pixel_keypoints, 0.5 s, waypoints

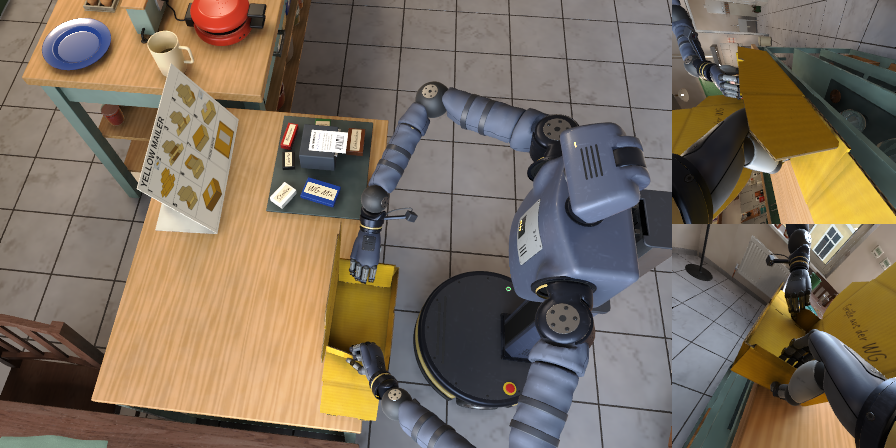R 96 133 1481, -1 58 82, -18 80 -57, 32, tips 15 23 124, 21 70 126, 3 70 125, -12 70 121, -27 72 109. L 40 356 1404, -70 13 70, -25 88 -41, 0, tips 14 -41 123, 18 -52 123, 7 -45 63, -10 -43 56, -22 -42 51. Base. Camera 2304, -3 -43 -90

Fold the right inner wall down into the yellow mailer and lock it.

R534549508533563509531583518t501510498i500493499m501496499r500500501l500495500 L548701502513703502515692502t508474487i504525486m500500500r500500500l500500500 B500500500
